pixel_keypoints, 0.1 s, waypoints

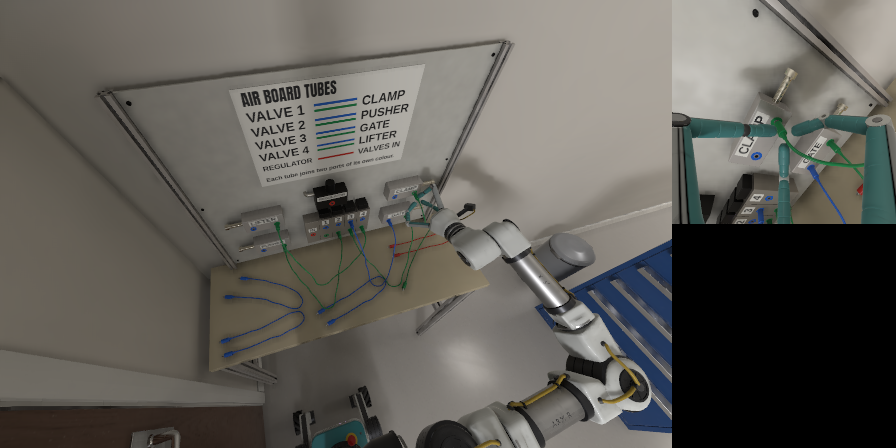R 271 -93 838, -26 -55 79, 9 81 58, 22, tips 0 -17 167, 15 9 168, -15 9 168. Base. Head -16 53. Camera 864, -1 -59 -80

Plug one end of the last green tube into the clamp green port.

R598485502578452505577464498t500505500i496497500m504497500 B500500500 E500500
